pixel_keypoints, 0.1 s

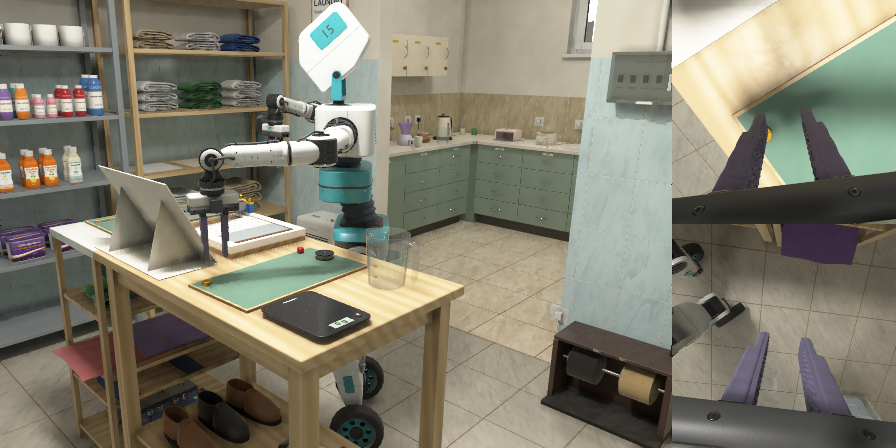R -251 -249 2396, -1 97 26, -69 -20 69, 34. L -325 79 1548, -1 96 27, 91 -11 39, 38. Base. Camera 572, 1 -96 -26

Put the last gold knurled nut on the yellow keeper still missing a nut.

R439367500 L370489480383552481362557477 B500500500
